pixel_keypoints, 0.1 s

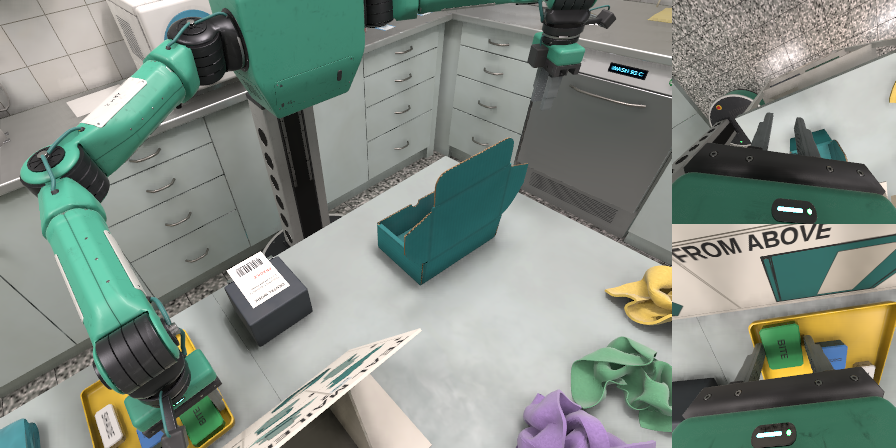R -215 302 595, 10 72 69, -77 50 -41, 58. L 438 -265 808, 10 72 69, 6 68 -73, 32. Camera 625, -10 -72 -68

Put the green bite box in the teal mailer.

R332737501383762498343809504 L720225500
